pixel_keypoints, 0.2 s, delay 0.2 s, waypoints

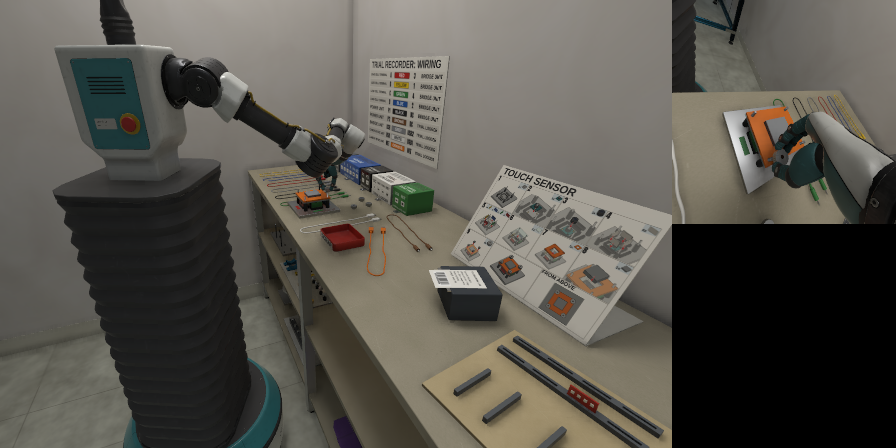R -35 -145 1386, 1 91 41, -88 -18 43, 17, tips 14 28 124, 23 59 125, 7 62 125, -10 43 56, -22 42 51. Base. Camera 534, -1 -91 -41

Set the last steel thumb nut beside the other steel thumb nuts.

R490396502494442504489440499t500510498i499496499m500495498r500499500l500500501 B500500500
